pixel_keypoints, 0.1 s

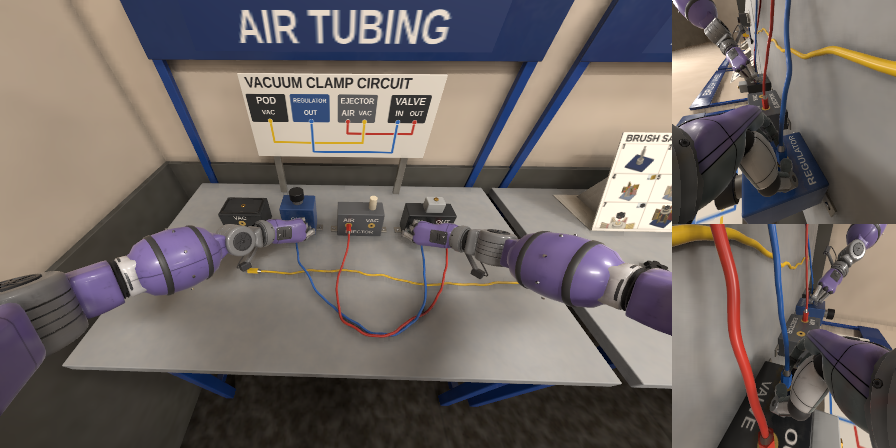R 248 16 684, 2 -25 97, -100 -1 2, 12, tips 19 28 107, 18 65 109, 7 45 64, -10 42 57. L -114 8 692, 4 -24 97, -100 -5 3, 11, tips 19 -29 106, 17 -65 109, 6 -44 64, -10 -43 56. Base. Head 2 45. Camera 542, 0 -70 -71

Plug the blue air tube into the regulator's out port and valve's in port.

R595525500587506500573506500t498496499i499506500m500500506r500499505 L453520500455502500468503500t498505501i499494499m500501508r500501506 B500500500
